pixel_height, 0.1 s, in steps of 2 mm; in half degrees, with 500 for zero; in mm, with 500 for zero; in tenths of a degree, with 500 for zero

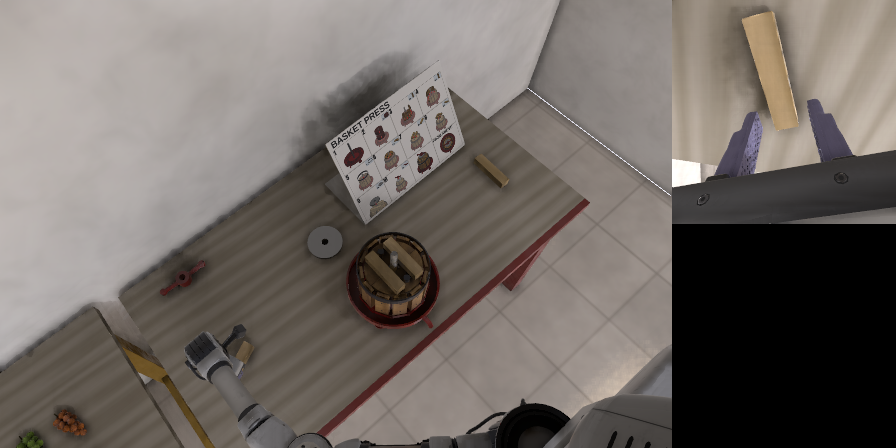R -376 1356 258, 0 100 0, 90 0 -43, 44. Base. Camera 2147, -7 90 44, 100 8 0

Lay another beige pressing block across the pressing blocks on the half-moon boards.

R229369395500500500500 B500500500
